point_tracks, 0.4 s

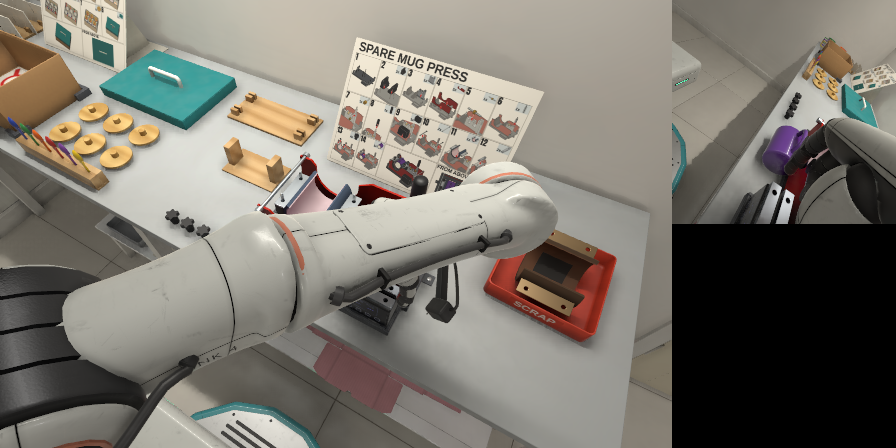R 56 96 648, 1 58 81, -87 -40 30, 72, tips 22 3 177, 22 131 178, 9 62 105, -14 57 94, -30 55 84. Base. Camera 730, -2 -58 -81
0: (372.6, 241.5, 0.550)
1: (392.6, 292.2, 0.634)
2: (344.2, 267.9, 0.661)
3: (0.022, 0.003, 0.177)
4: (0.022, 0.131, 0.178)
5: (0.009, 0.062, 0.105)
6: (-0.014, 0.057, 0.094)
7: (-0.030, 0.055, 0.084)
base: (0.000, 0.000, 0.000)

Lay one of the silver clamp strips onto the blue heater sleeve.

0: (372.3, 250.1, 0.571)
1: (392.9, 298.6, 0.654)
2: (343.8, 273.8, 0.683)
3: (0.022, 0.000, 0.177)
4: (0.022, 0.133, 0.178)
